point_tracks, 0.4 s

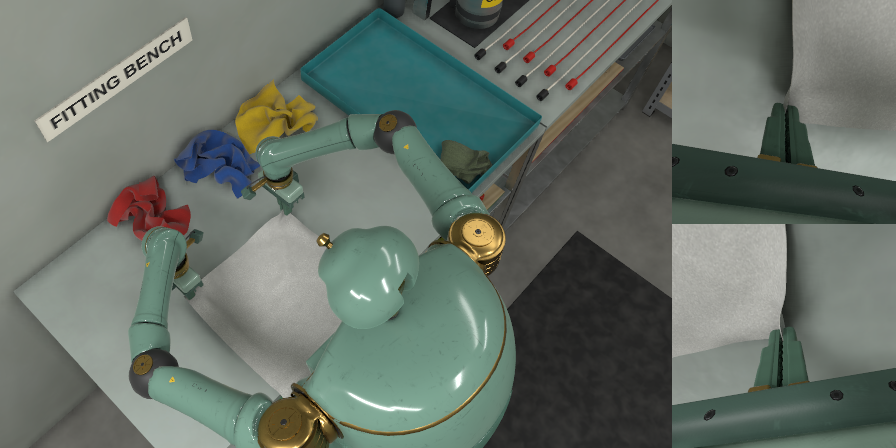R -126 -39 1775, 7 56 83, -72 -55 43, 2. L -346 162 1661, 7 55 83, 72 54 -43, 2. Base. Camera 2330, 1 -49 -87
0: (278.6, 178.5, 1.676)
1: (288.0, 210.0, 1.771)
2: (282.0, 205.3, 1.780)
10: (174.2, 266.1, 1.561)
11: (190.5, 294.6, 1.656)
12: (184.7, 289.1, 1.665)
base: (0.000, 0.000, 0.000)

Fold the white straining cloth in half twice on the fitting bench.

0: (269.2, 173.9, 1.704)
1: (277.7, 204.2, 1.801)
2: (272.3, 199.9, 1.809)
10: (166.6, 260.7, 1.588)
11: (181.8, 288.0, 1.685)
12: (176.4, 282.9, 1.693)
